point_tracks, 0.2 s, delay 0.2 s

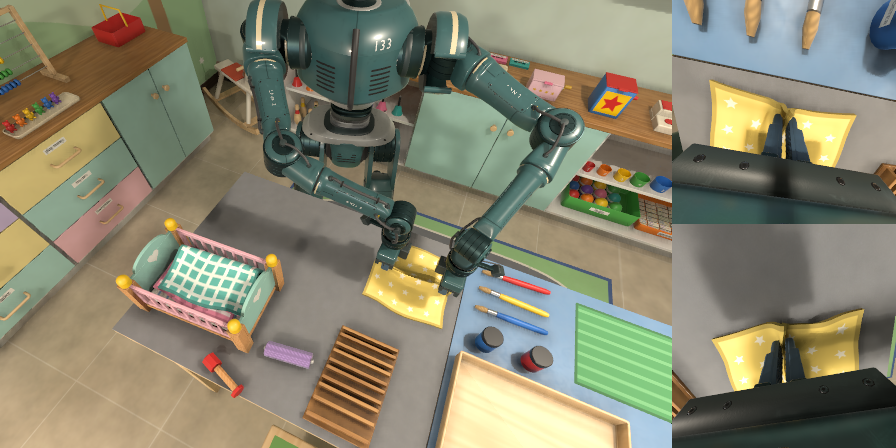R 138 109 939, -4 59 80, 43 -72 55, 6. L 284 169 903, -4 59 81, -43 72 -54, 7. Base. Camera 846, 4 -59 -81
0: (393.1, 238.5, 0.842)
1: (383.6, 266.7, 0.931)
2: (387.0, 259.1, 0.946)
10: (458.1, 264.8, 0.806)
11: (441.7, 291.3, 0.895)
12: (444.4, 282.9, 0.910)
base: (0.000, 0.000, 0.000)

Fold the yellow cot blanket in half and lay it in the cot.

0: (397.4, 224.7, 0.794)
1: (386.9, 255.9, 0.883)
2: (390.4, 248.2, 0.898)
10: (466.8, 251.4, 0.758)
11: (448.7, 280.9, 0.847)
12: (451.3, 272.5, 0.862)
